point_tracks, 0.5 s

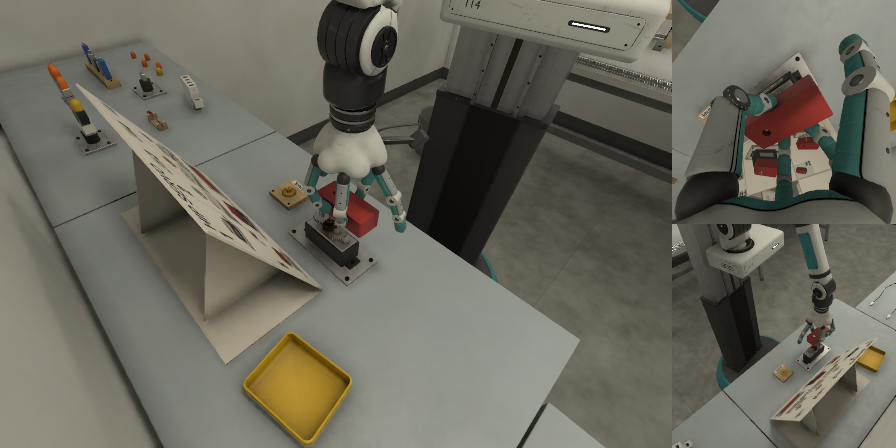R 17 -33 558, -3 68 73, -73 48 -48, 45, tips 0 -28 146, 90 -29 145, 18 26 146, -18 26 146, -90 -29 145. Base. Camera 1334, 3 -69 -73
0: (349.6, 139.7, 0.471)
1: (359.1, 194.2, 0.574)
2: (330.8, 212.1, 0.543)
3: (0.000, -0.028, 0.146)
4: (0.090, -0.029, 0.145)
5: (0.018, 0.026, 0.146)
6: (-0.018, 0.026, 0.146)
7: (-0.090, -0.029, 0.145)
base: (0.000, 0.000, 0.000)

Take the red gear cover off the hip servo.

0: (396.3, 157.5, 0.448)
1: (394.6, 213.1, 0.548)
2: (373.6, 228.3, 0.524)
3: (0.000, -0.003, 0.132)
5: (0.008, 0.005, 0.136)
6: (-0.008, 0.003, 0.135)
